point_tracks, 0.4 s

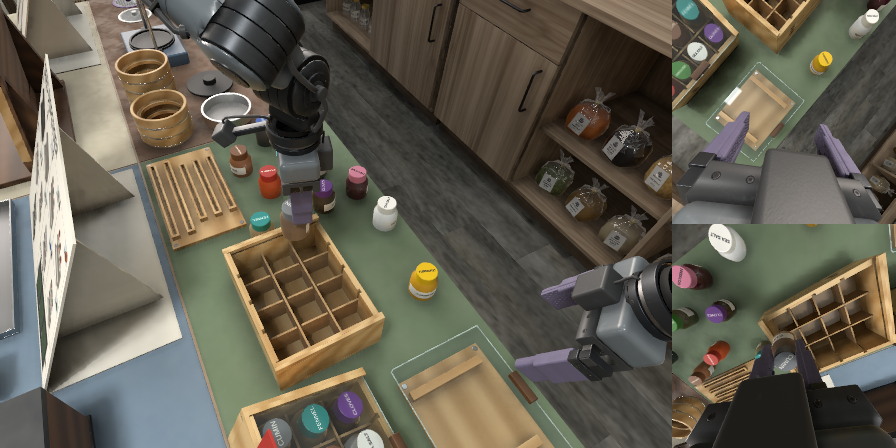R -53 -27 628, -1 64 77, 17 76 -63, 33. L 239 123 483, -37 40 84, 54 -64 54, 94. Base. Camera 1415, 1 -64 -77
0: (294.6, 140.8, 0.535)
1: (297.4, 191.8, 0.644)
2: (301.7, 217.9, 0.611)
10: (648.9, 305.4, 0.383)
11: (557.5, 293.8, 0.514)
12: (530.4, 372.0, 0.452)
base: (0.000, 0.000, 0.000)

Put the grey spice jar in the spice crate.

0: (256.9, 155.7, 0.516)
1: (268.9, 214.1, 0.614)
2: (265.8, 224.7, 0.602)
10: (648.5, 305.3, 0.383)
11: (557.2, 293.6, 0.515)
12: (530.1, 371.9, 0.453)
